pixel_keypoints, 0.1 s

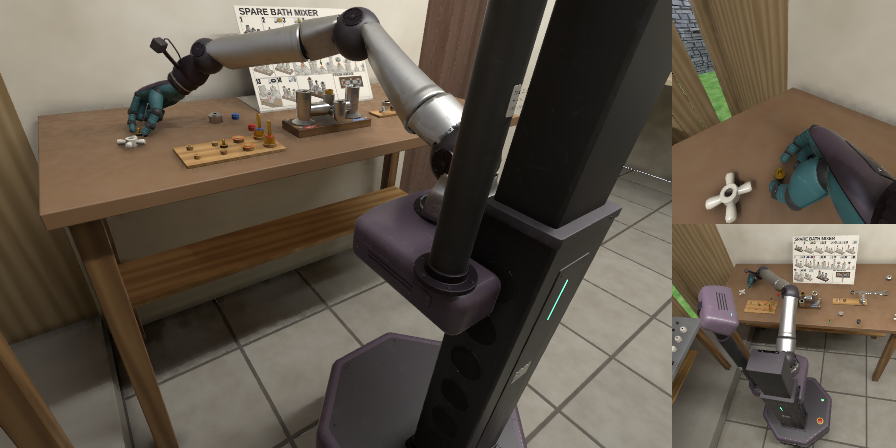R -467 -226 873, -33 94 -1, -87 -30 39, 16, tips 16 25 124, 15 69 125, 7 43 73, -10 40 65, -21 39 59. Base. Camera 1151, 5 -84 -53

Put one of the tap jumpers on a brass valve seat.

R321285500308357501300354498t499504499i500497499m500500497r500500498l501500497 B500500500
